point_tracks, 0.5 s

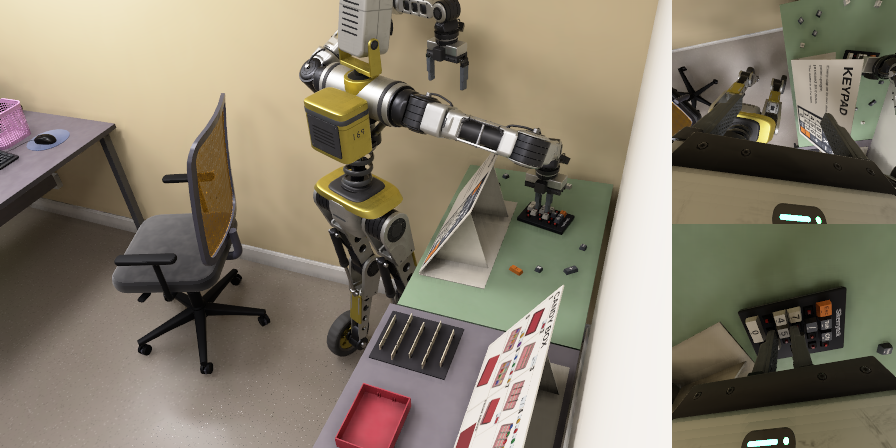R 644 -55 1834, 12 79 61, 77 31 -56, 19. L 330 -426 1750, 12 78 61, 66 39 -64, 110. Base. Camera 1197, -12 -78 -61
0: (545.6, 173.2, 1.761)
1: (535.9, 203.6, 1.845)
2: (547.9, 207.3, 1.823)
10: (445.8, 40.3, 1.677)
11: (463.6, 84.9, 1.709)
12: (429.4, 74.5, 1.792)
base: (0.000, 0.000, 0.000)

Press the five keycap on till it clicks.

0: (545.8, 170.9, 1.756)
1: (536.1, 201.5, 1.840)
2: (548.2, 205.1, 1.819)
10: (445.7, 40.3, 1.677)
11: (463.6, 84.9, 1.708)
12: (429.4, 74.5, 1.791)
